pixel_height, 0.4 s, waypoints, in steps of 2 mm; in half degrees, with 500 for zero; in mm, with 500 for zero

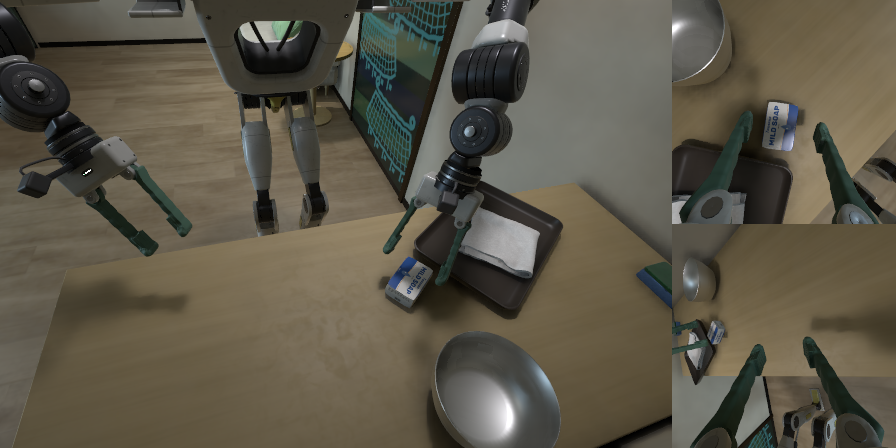R -262 431 354, 54 80 -26, -84 50 -20, 60. L 183 483 361, -23 93 -30, -80 0 60, 96. Camera 1429, 5 73 68, 100 -7 0

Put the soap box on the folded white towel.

R163235499 L407277442501500500500
